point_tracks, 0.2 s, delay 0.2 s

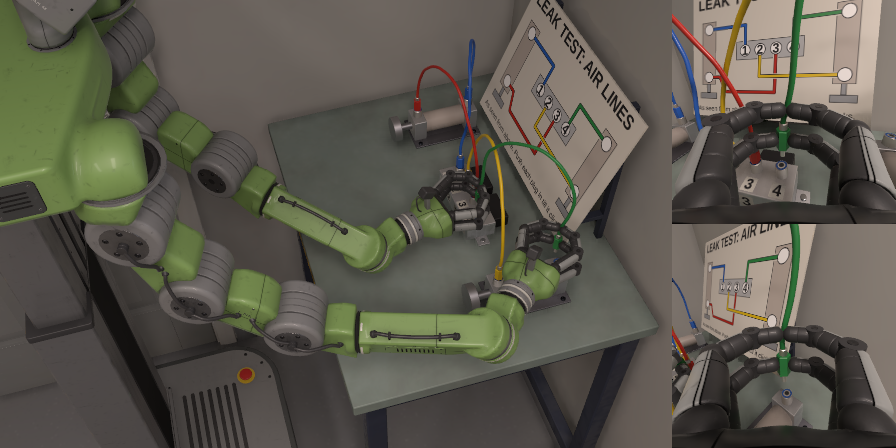R 390 14 1430, 59 -65 48, 80 42 -42, 0, tips 19 -8 131, 18 7 132, -18 12 130, -18 -13 130. L 278 -67 1563, 87 -45 19, 48 70 -53, 0, tips 19 9 131, 18 -6 131, -18 -13 130, -18 12 130. Base. Camera 1316, -6 -63 -77
0: (527.2, 278.4, 1.373)
1: (555.1, 228.6, 1.434)
2: (565.7, 233.5, 1.426)
3: (0.019, -0.008, 0.131)
4: (0.018, 0.007, 0.132)
5: (-0.018, 0.012, 0.130)
6: (-0.018, -0.013, 0.130)
10: (427.9, 216.4, 1.540)
11: (484.8, 191.4, 1.557)
12: (478.7, 184.2, 1.568)
13: (0.019, 0.009, 0.131)
14: (0.018, -0.006, 0.131)
15: (-0.018, -0.013, 0.130)
16: (-0.018, 0.012, 0.130)
base: (0.000, 0.000, 0.000)

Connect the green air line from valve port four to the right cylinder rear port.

0: (531.4, 284.8, 1.411)
1: (558.2, 236.1, 1.473)
2: (568.6, 240.9, 1.464)
3: (0.019, 0.010, 0.117)
4: (0.018, -0.020, 0.109)
5: (-0.018, -0.013, 0.112)
6: (-0.018, 0.012, 0.112)
10: (440.2, 220.2, 1.542)
11: (490.1, 190.9, 1.578)
12: (482.6, 185.1, 1.589)
13: (0.019, -0.009, 0.117)
14: (0.018, 0.021, 0.108)
15: (-0.018, 0.014, 0.110)
16: (-0.018, -0.013, 0.112)
